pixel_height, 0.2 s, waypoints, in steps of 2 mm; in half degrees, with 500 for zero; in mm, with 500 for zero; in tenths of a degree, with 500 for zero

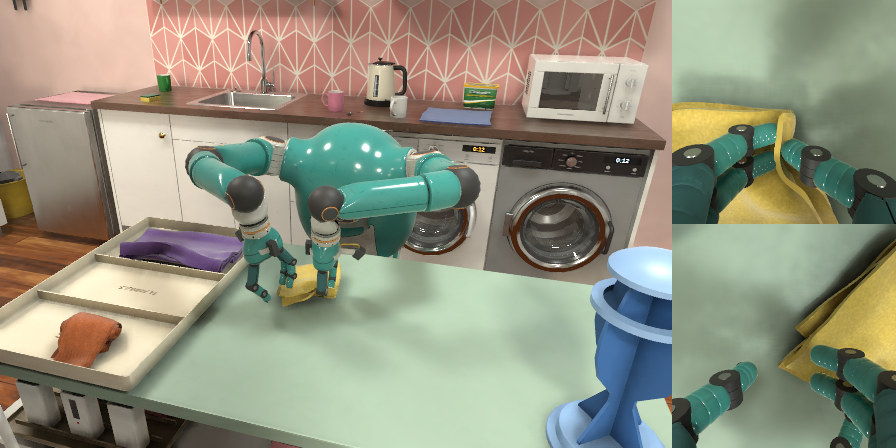R -126 563 917, 20 97 12, 65 -22 73, 39, tips 0 -29 146, 12 28 147, -12 27 147. L -19 582 946, -1 97 25, -17 24 -96, 0, tips 0 7 142, 12 -10 145, -12 -11 145. Base. Camera 1408, 0 41 91, 100 -1 0

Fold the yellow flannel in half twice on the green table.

R277286423497485502501t500500500i500499500m500500500 L324288412500500500499t500483491i500516493m500517492 B500500500
